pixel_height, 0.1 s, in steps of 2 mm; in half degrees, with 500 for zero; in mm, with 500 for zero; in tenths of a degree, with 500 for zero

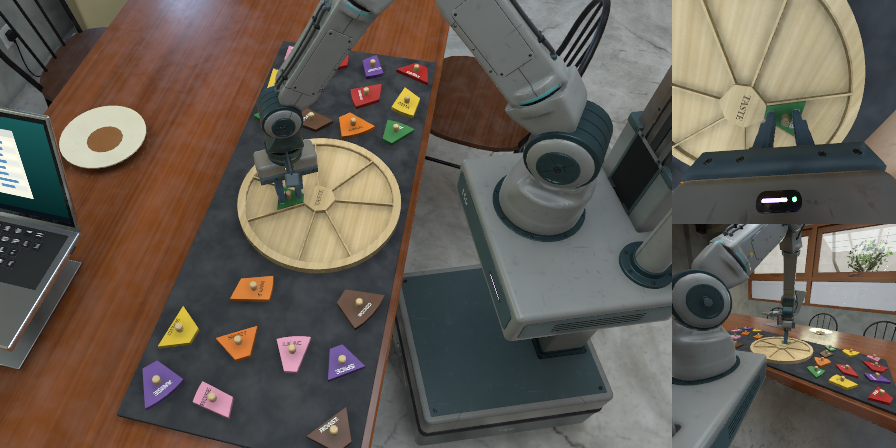R -102 891 689, 0 100 -1, -95 -1 -31, 24. Base. Camera 1661, -1 82 57, 100 1 0

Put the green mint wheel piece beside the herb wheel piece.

R288189390500500500500 B500500500
